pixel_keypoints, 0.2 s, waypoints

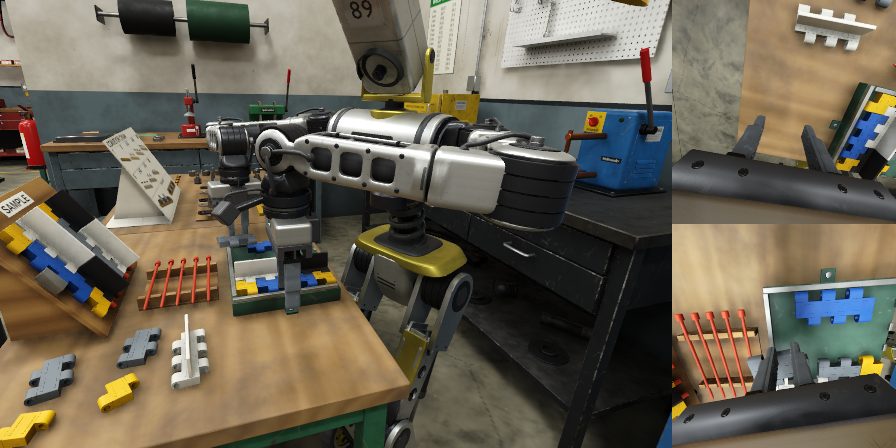R -226 20 854, -3 94 34, 89 -13 44, 18. L -71 97 553, -2 94 34, -31 -33 89, 52. Base. Camera 412, 2 -94 -34

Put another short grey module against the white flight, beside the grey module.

R411442474409520480418519469 L450482500 B500500500
